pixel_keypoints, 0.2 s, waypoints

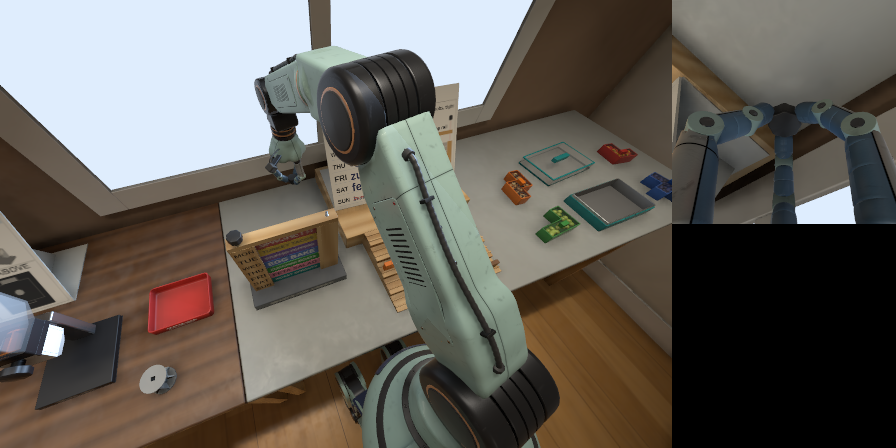R -129 -139 756, -1 57 82, -66 -62 42, 23, tips 0 -19 145, 17 10 146, -18 10 146. Base. Camera 692, 0 -57 -82

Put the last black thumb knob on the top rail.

R453347306465414340455409326t500515493i481489489m518490490 B499500500
